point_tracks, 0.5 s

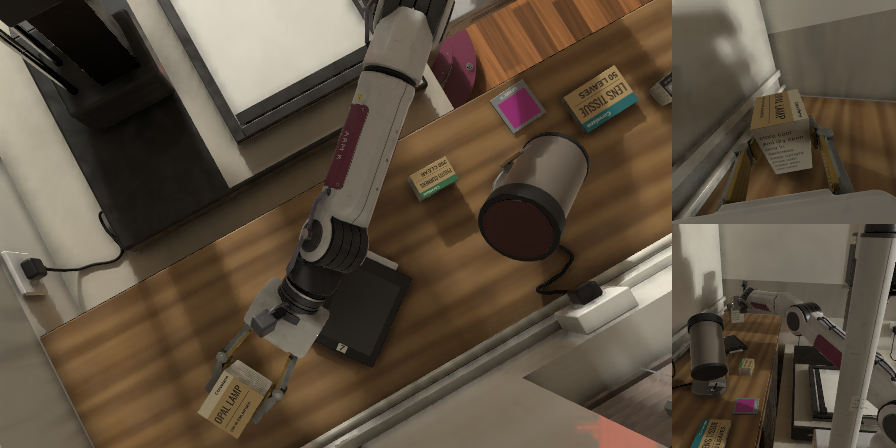R -143 249 872, -50 81 30, -84 -54 5, 66. Camera 1975, 1 -10 -99
0: (276.6, 331.2, 0.837)
1: (262.2, 409.7, 0.870)
2: (213.1, 377.1, 0.874)

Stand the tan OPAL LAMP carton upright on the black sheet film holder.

0: (279.8, 329.5, 0.834)
1: (266.7, 408.4, 0.867)
2: (217.8, 377.8, 0.871)
